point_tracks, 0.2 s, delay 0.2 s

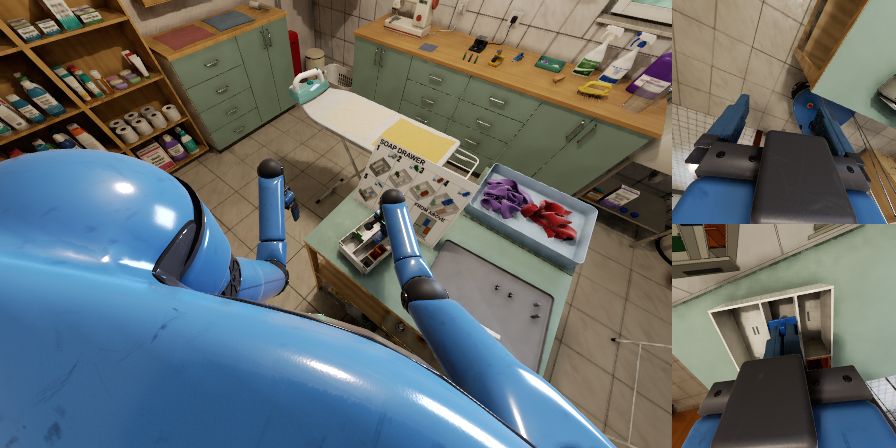R 200 26 911, 9 45 89, 66 64 -40, 7. L -198 -46 873, 0 52 86, 89 39 -23, 94. Base. Camera 861, 0 -52 -86
0: (387.6, 215.1, 0.804)
1: (381.7, 227.3, 0.916)
2: (386.7, 231.6, 0.905)
10: (277.3, 191.5, 0.770)
11: (296.6, 216.6, 0.860)
12: (272.0, 205.7, 0.886)
base: (0.000, 0.000, 0.000)

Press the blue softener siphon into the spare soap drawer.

0: (386.9, 217.1, 0.816)
1: (381.8, 229.6, 0.926)
2: (385.4, 232.8, 0.918)
10: (277.6, 191.3, 0.772)
11: (296.8, 216.5, 0.861)
12: (272.2, 205.6, 0.888)
base: (0.000, 0.000, 0.001)
